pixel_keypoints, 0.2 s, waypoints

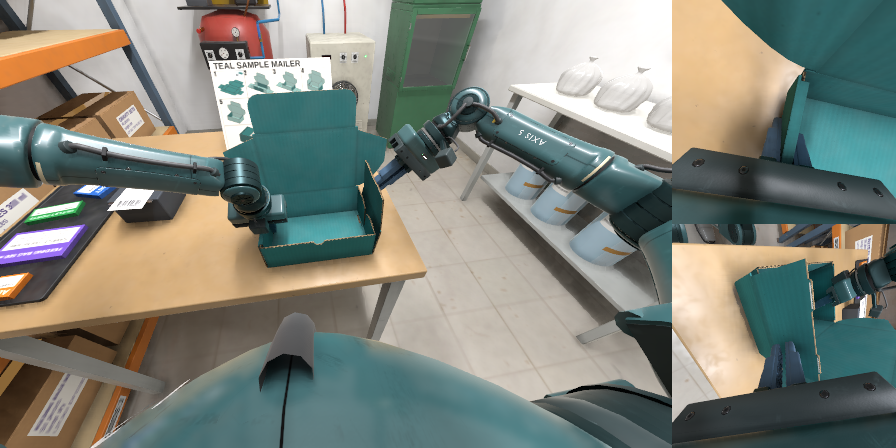R 96 -91 504, -69 55 47, -71 -39 -59, 7. L -166 9 559, -5 38 92, 99 -11 10, 9. Base. Camera 433, 0 -69 -72

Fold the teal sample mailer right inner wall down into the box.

R570381456542448518522438494 L420473501437504500429505502 B500500500
